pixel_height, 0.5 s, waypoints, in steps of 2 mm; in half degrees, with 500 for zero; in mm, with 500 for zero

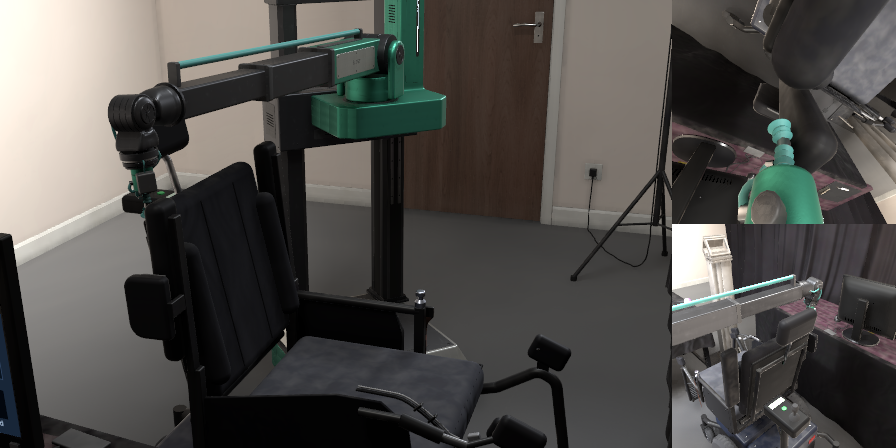R -353 485 1468, 8 100 -3, 91 -6 40, 40. Camera 1449, -1 33 95, 100 2 0

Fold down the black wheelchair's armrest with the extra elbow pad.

R202220484499500500500
